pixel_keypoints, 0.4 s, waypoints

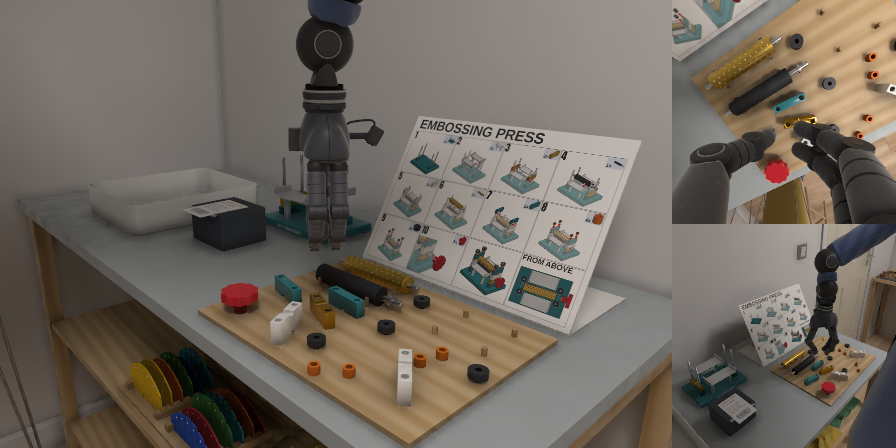R -19 12 830, -1 96 30, 14 29 -94, 22, tips 0 -23 177, 15 21 178, -15 21 178. Base. Camera 389, 0 -96 -29

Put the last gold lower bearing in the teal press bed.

R490426476484542473495554481t500500500i500500500m500500500
